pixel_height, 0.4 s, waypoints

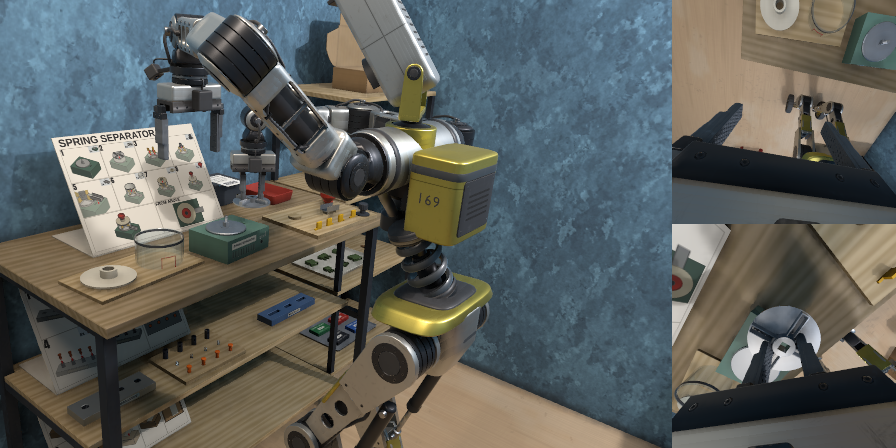R -190 447 1456, 0 100 0, 96 0 29, 34. L -257 241 1062, 0 100 0, 62 0 79, 110. Base. Camera 573, 3 33 94, 100 -8 0

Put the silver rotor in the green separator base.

R233200131500507500466 L189148332500500500500 B500500500
